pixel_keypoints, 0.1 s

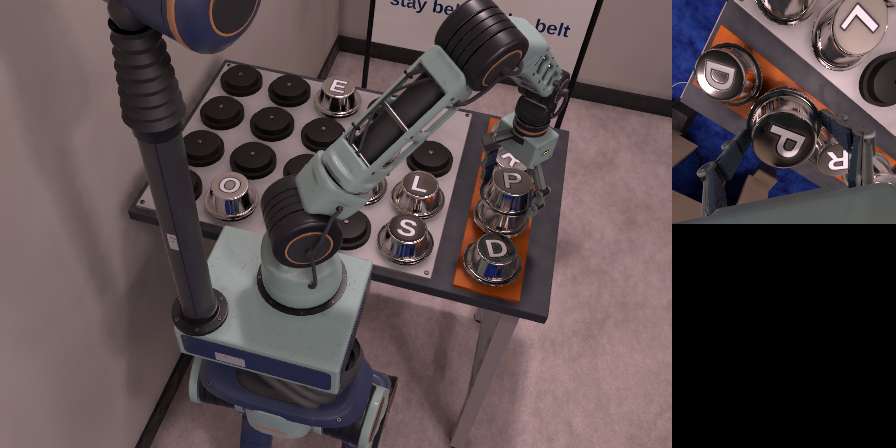R 350 -63 1413, -2 64 77, -58 -64 51, 115. Base. Camera 1127, 3 -64 -77

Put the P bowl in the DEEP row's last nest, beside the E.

R677380507686472508643415506 B500500500
